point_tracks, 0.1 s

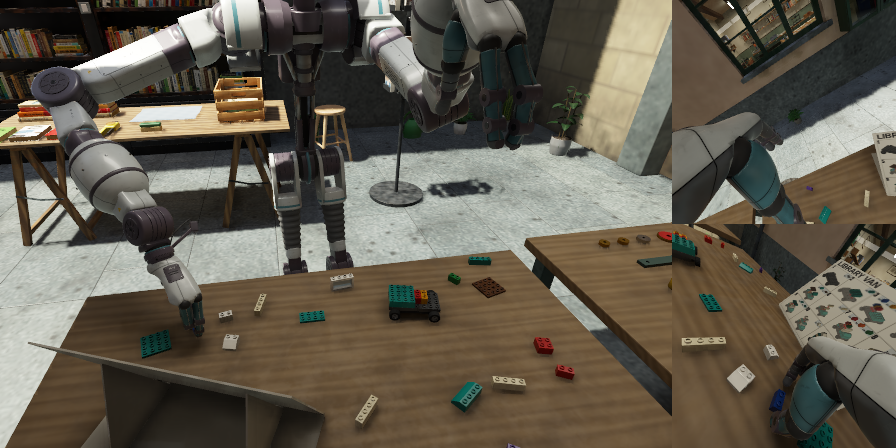R -344 235 952, 1 86 52, 58 42 -70, 28, tips 22 24 153, 22 91 155, 9 54 92. L 177 -141 523, 0 86 52, -27 -50 82, 119, tips 21 14 152, 30 -130 154, 6 -130 154. Base. Camera 723, -1 -86 -52
0: (181.9, 281.9, 0.890)
1: (189.0, 314.8, 0.969)
2: (195.6, 326.6, 0.935)
3: (0.022, 0.024, 0.153)
4: (0.022, 0.091, 0.155)
5: (0.009, 0.054, 0.092)
10: (486.3, 14.1, 0.461)
11: (442.8, 103.4, 0.580)
12: (501.2, 132.6, 0.466)
13: (0.021, 0.014, 0.152)
14: (0.030, -0.130, 0.154)
15: (0.006, -0.130, 0.154)
base: (0.000, 0.000, 0.000)

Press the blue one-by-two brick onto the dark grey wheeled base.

0: (182.6, 284.2, 0.894)
1: (189.5, 316.9, 0.972)
2: (196.1, 328.7, 0.939)
10: (486.3, 13.7, 0.461)
11: (442.8, 103.1, 0.581)
12: (501.2, 132.2, 0.466)
